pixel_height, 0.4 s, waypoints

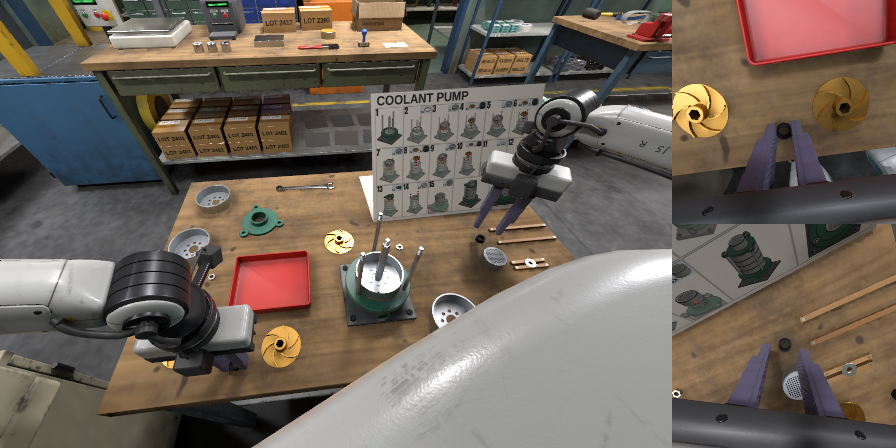R 352 442 385, 0 100 0, 89 0 -45, 36. L -174 481 111, 0 100 0, 99 0 11, 19. Base. Head -29 49. Camera 499, 0 75 66, 100 0 0

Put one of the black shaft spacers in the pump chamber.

R489224058 L227344091500500500499 B500500500
